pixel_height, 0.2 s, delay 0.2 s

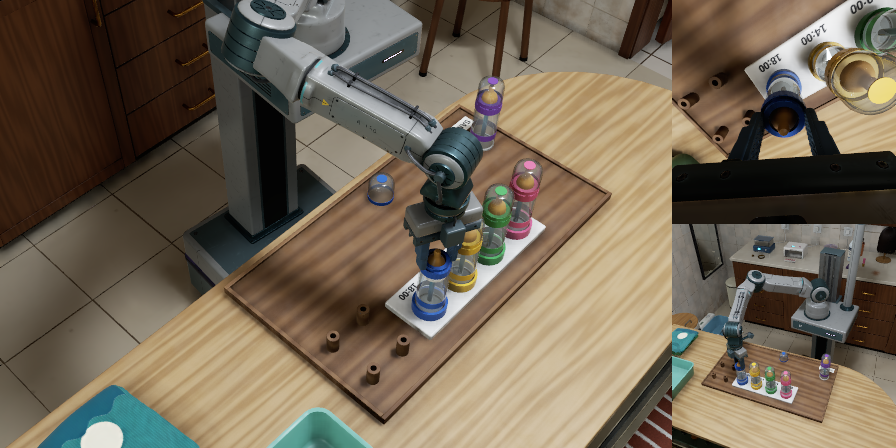R 177 1096 881, 0 100 0, 94 0 35, 43. Base. Camera 1260, 1 76 65, 100 -1 0

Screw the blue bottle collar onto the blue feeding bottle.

R436257161500500500490
